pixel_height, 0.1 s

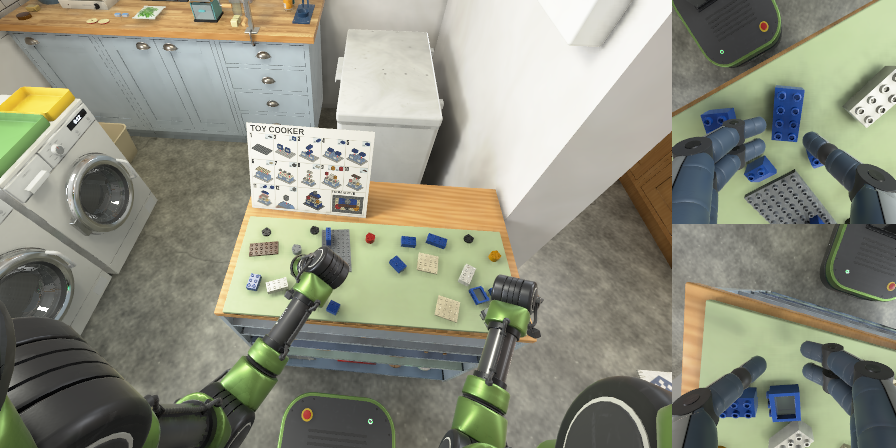R 447 845 262, 0 100 0, -96 0 -28, 32, tips 0 -25 145, 12 24 147, -12 24 147. L -75 833 341, 0 100 0, -80 0 60, 34, tips 0 26 146, 12 -25 146, -12 -25 147. Base. Camera 902, 0 83 56, 100 0 0

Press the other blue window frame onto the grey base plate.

R496316056500500500499t500499500i500501501m500500500 L309288064500500500515t500508500i500492500m500492500 B500500500
